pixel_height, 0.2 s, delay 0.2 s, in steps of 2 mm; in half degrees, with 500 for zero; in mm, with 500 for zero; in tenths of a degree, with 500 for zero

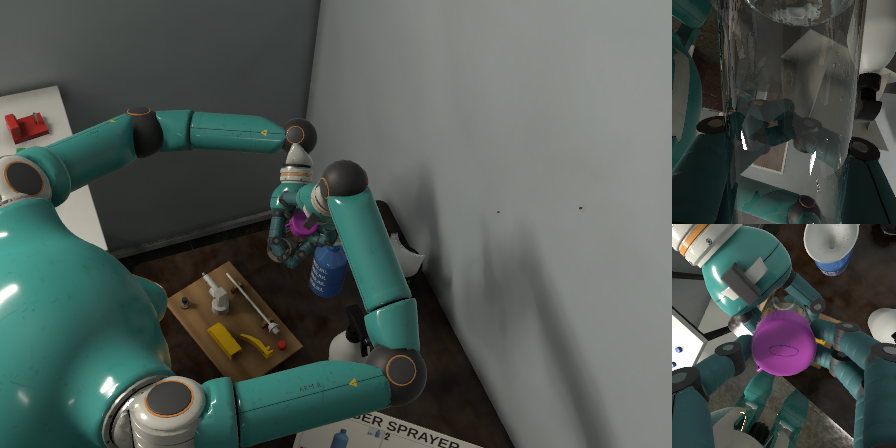R 87 1262 871, -19 93 30, 84 31 -44, 42, tips 0 -31 146, 12 29 146, -12 28 146. L 71 1364 852, 1 54 -84, 99 14 10, 0, tips 0 4 141, 12 0 143, -12 1 143. Base. Camera 2300, 9 82 57, 99 -11 0

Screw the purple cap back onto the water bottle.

R304223519500500500502t500498500i500502500m500502500 L290261468501500500500t500480487i500514493m500514492 B500500500
